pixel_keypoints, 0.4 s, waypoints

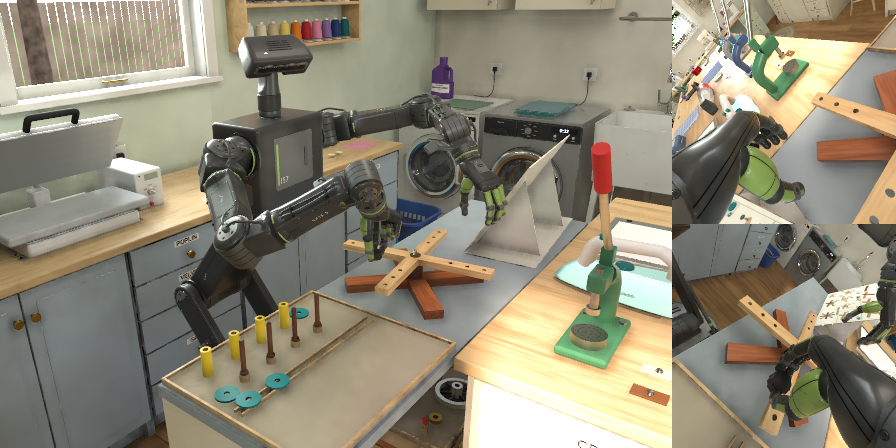R 86 61 1288, 2 93 36, 41 -34 85, 26, tips 15 26 124, 24 68 126, 6 67 125, -10 42 56, -22 42 51. L 349 -21 1437, 2 93 36, -57 -29 77, 65, tips 15 -7 125, 21 -86 125, 4 -86 126, -12 -87 122, -27 -89 109. Base. Camera 663, -2 -93 -36

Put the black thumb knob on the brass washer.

R567451552567528555565520546t501514496i499492498m500492497r500500500l500500500 L643416500626478502653494498t500500500i500500500m500499499r500500500l499500500 B500500500
